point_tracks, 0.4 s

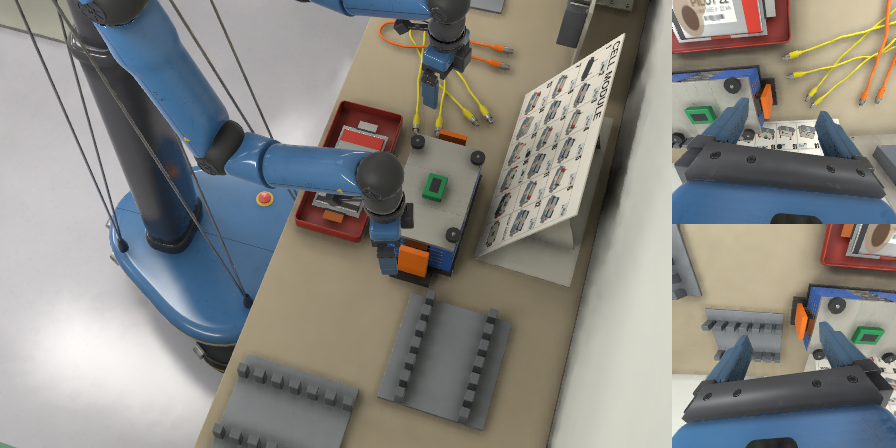R 96 33 1675, 12 49 86, 6 -87 48, 94. L 210 -273 1840, 6 51 86, 55 -74 39, 94. Base. Camera 1677, -2 -48 -87
0: (384.3, 207.6, 1.571)
1: (388.2, 270.7, 1.647)
2: (390.5, 213.7, 1.702)
10: (445.5, 40.6, 1.737)
11: (457.8, 62.5, 1.863)
12: (428.0, 102.3, 1.818)
base: (0.000, 0.000, 0.000)

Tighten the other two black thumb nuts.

done
